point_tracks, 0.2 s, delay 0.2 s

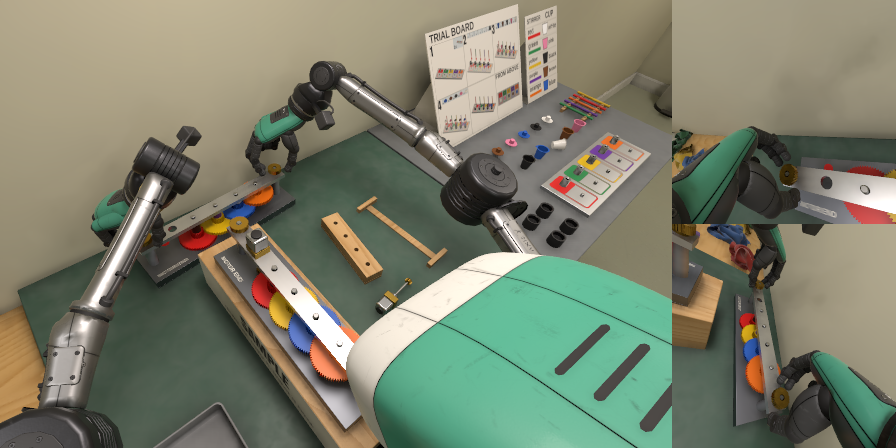R -129 -121 793, -8 66 75, -99 6 -16, 39, tips 15 20 124, 24 74 125, 7 74 125, -10 41 66, -21 39 59. L -335 23 645, -8 65 75, 98 17 -4, 38, tips 15 -20 125, 23 -73 125, 6 -73 126, -10 -40 66, -21 -39 59. Base. Camera 621, 8 -66 -75
0: (271.3, 116.8, 0.703)
1: (287.9, 165.6, 0.798)
2: (259.9, 166.6, 0.788)
3: (0.015, 0.020, 0.124)
4: (0.024, 0.074, 0.125)
5: (0.007, 0.074, 0.125)
6: (-0.010, 0.041, 0.066)
7: (-0.021, 0.039, 0.059)
10: (115.7, 186.0, 0.555)
11: (156.8, 239.5, 0.644)
12: (124.6, 233.6, 0.647)
13: (0.015, -0.020, 0.125)
14: (0.023, -0.073, 0.125)
15: (0.006, -0.073, 0.126)
16: (-0.010, -0.040, 0.066)
17: (-0.021, -0.039, 0.059)
base: (0.000, 0.000, 0.000)

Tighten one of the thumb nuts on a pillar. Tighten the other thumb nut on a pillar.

0: (271.1, 116.7, 0.704)
1: (285.4, 165.6, 0.797)
2: (262.1, 166.4, 0.789)
3: (0.015, 0.025, 0.124)
4: (0.024, 0.069, 0.125)
5: (0.007, 0.069, 0.125)
6: (-0.010, 0.041, 0.065)
7: (-0.021, 0.039, 0.058)
10: (115.6, 186.1, 0.556)
11: (153.8, 239.1, 0.645)
12: (127.5, 234.4, 0.647)
13: (0.015, -0.026, 0.125)
14: (0.023, -0.069, 0.126)
15: (0.006, -0.067, 0.126)
